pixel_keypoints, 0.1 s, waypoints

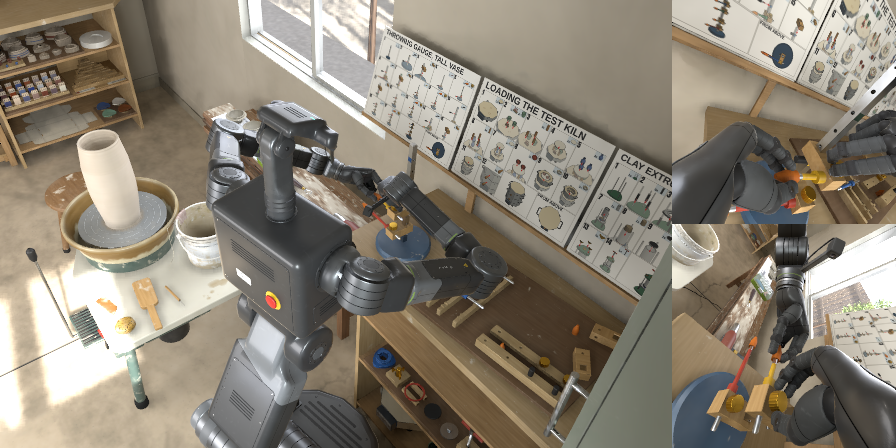R 175 -56 1738, 34 49 80, -44 -67 60, 22, tips 11 29 124, 24 66 124, 6 65 125, -10 41 56, -22 41 52. L 127 -87 1815, 49 80 -34, -85 35 -39, 8, tips 15 -35 125, 23 -59 125, 6 -57 126, -10 -43 56, -22 -42 51. Base. Camera 1315, 0 -74 -67

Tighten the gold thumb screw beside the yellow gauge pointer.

R556442492563473503553467495t504502501i500501500m501499501r500499509l501498508 L520412500537458501542455499t502490497i499505498m500505498r500501501l500500500 B500500500
